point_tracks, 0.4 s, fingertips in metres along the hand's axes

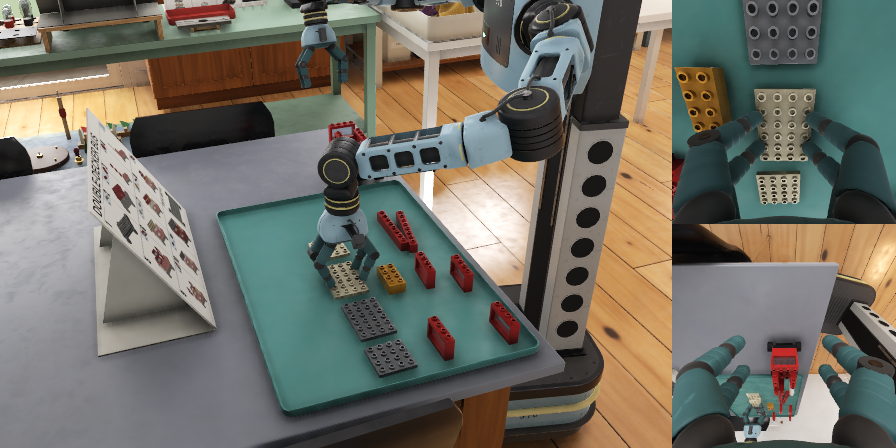R -29 -363 1725, 14 97 21, 95 -19 25, 80, tips 19 -48 131, 19 48 131, -19 48 131, -19 -48 131. L 14 87 1241, 3 85 52, -95 19 -26, 44, tips 19 30 130, 19 -30 131, -19 -29 130, -19 29 130. Base. Camera 1510, -3 -85 -52
0: (316.4, 29.8, 1.699)
1: (304.3, 81.6, 1.712)
2: (342.1, 76.0, 1.737)
3 thumb: (0.019, -0.048, 0.131)
4 index: (0.019, 0.048, 0.131)
5 middle: (-0.019, 0.048, 0.131)
6 ring: (-0.019, -0.048, 0.131)
10: (341.3, 213.8, 1.179)
11: (325.9, 274.5, 1.233)
12: (359.2, 267.3, 1.250)
13 thumb: (0.019, 0.030, 0.130)
14 index: (0.019, -0.030, 0.131)
15 middle: (-0.019, -0.029, 0.130)
16 ring: (-0.019, 0.029, 0.130)
base: (0.000, 0.000, 0.000)

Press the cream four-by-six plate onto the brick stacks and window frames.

0: (316.4, 29.9, 1.699)
1: (304.3, 81.6, 1.712)
2: (342.1, 76.1, 1.737)
3 thumb: (0.019, -0.049, 0.131)
6 ring: (-0.019, -0.047, 0.131)
10: (341.2, 214.0, 1.179)
11: (323.7, 275.2, 1.232)
12: (361.2, 267.0, 1.251)
13 thumb: (0.019, 0.035, 0.131)
14 index: (0.019, -0.035, 0.131)
15 middle: (-0.019, -0.035, 0.132)
16 ring: (-0.019, 0.035, 0.131)
